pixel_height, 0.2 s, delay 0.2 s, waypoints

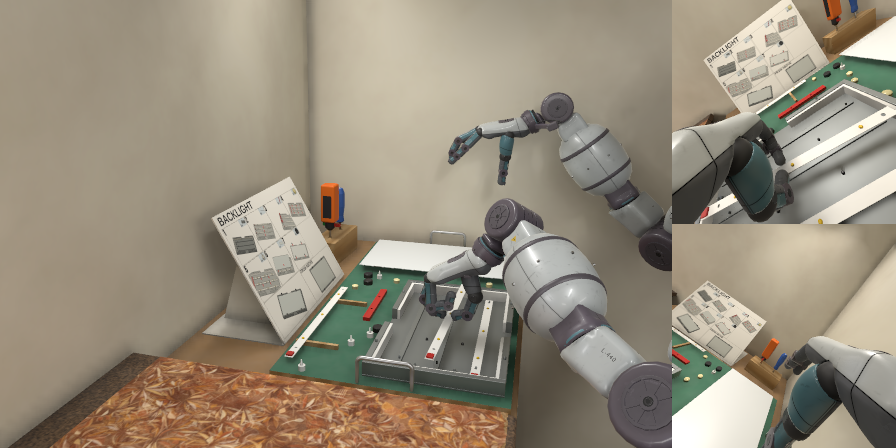R 380 325 1639, -37 93 9, -90 -38 20, 119, tips 21 -14 152, 30 130 154, 6 130 155. L 228 551 1169, 0 100 0, 95 0 -31, 0, tips 24 -44 133, 27 -73 135, 9 -54 85. Base. Camera 599, 0 28 96, 100 1 0

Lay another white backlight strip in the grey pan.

R477167275t500500500i500500500m500500500 L446329026498493500500t500499499i500503499m500500501 B499500500
